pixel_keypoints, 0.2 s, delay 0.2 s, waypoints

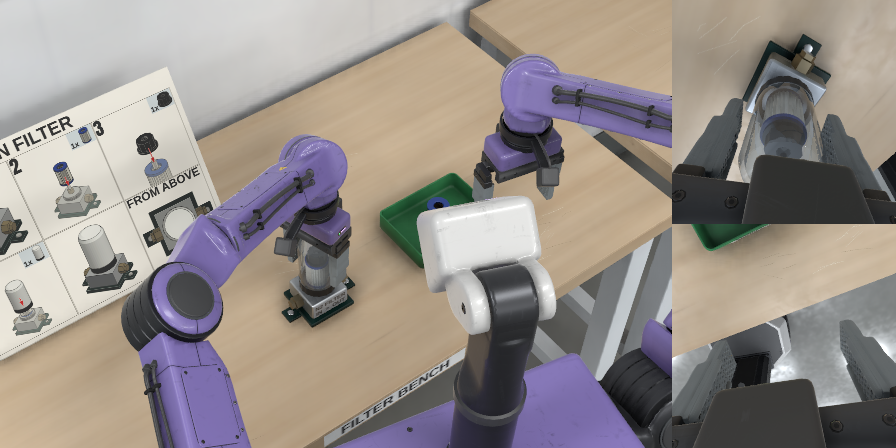R 253 -36 1485, 2 66 75, 92 -31 25, 94. L -29 59 1560, 1 66 75, 80 45 -40, 70. Base. Camera 1300, -2 -66 -75

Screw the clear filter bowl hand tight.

R684370500639479500710443500 L478476500510558510451555489 B500500499
